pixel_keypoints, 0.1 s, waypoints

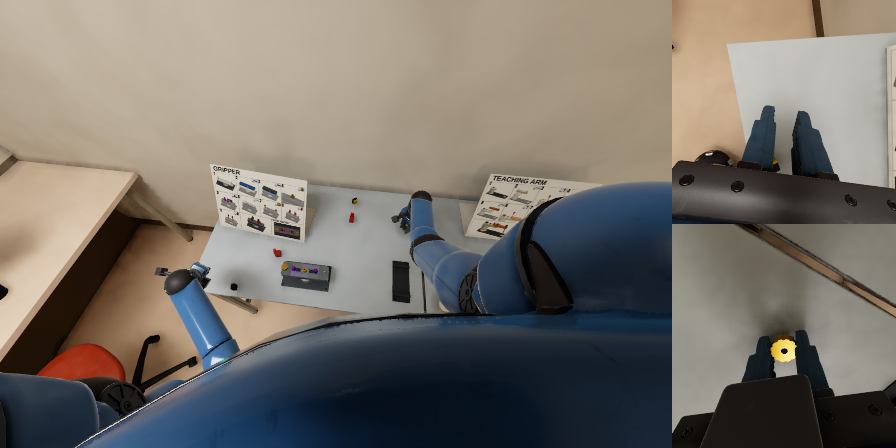R 325 19 1050, 0 49 87, 51 75 -42, 25. L -500 192 836, -31 13 94, 44 -86 26, 21. Base. Head -16 60. Camera 948, 0 -50 -87

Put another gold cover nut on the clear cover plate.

R576482487567500483570505493 L356580499369568499363583499 B500500500
